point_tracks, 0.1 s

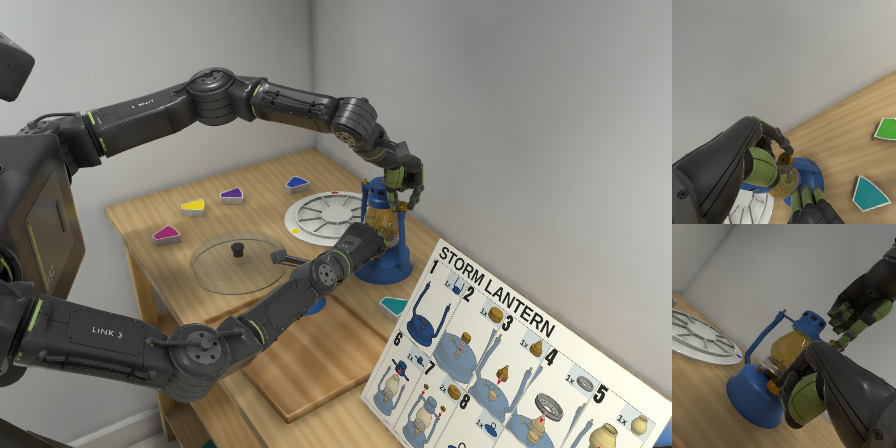R 67 56 1428, 41 30 87, 39 -91 13, 0, tips 21 44 81, 17 49 125, 6 44 74, -10 40 66, -22 38 60. L 126 -38 1353, 2 85 53, -78 34 -52, 2, tips 9 -34 125, 24 -59 125, 7 -44 72, -10 -41 64, -22 -40 57. Base. Camera 870, -2 -85 -53
0: (345.0, 234.1, 1.324)
1: (366.7, 255.6, 1.427)
2: (370.5, 246.4, 1.430)
3: (0.021, 0.044, 0.081)
4: (0.017, 0.049, 0.125)
5: (0.006, 0.044, 0.074)
6: (-0.010, 0.040, 0.066)
7: (-0.022, 0.038, 0.060)
10: (403.0, 145.7, 1.290)
11: (396.9, 205.0, 1.348)
12: (405.5, 201.1, 1.359)
13: (0.009, -0.034, 0.125)
14: (0.024, -0.059, 0.125)
15: (0.007, -0.044, 0.072)
16: (-0.010, -0.041, 0.064)
17: (-0.022, -0.040, 0.057)
base: (0.000, 0.000, 0.000)

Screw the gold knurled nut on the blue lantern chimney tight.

0: (347.2, 241.0, 1.331)
1: (368.6, 263.5, 1.432)
2: (372.5, 254.4, 1.435)
4: (0.019, 0.035, 0.119)
6: (-0.010, 0.040, 0.067)
7: (-0.022, 0.039, 0.060)
10: (403.5, 145.9, 1.293)
11: (397.7, 204.8, 1.351)
12: (405.4, 201.4, 1.362)
13: (0.004, -0.043, 0.123)
14: (0.026, -0.054, 0.123)
15: (0.007, -0.044, 0.071)
16: (-0.010, -0.041, 0.065)
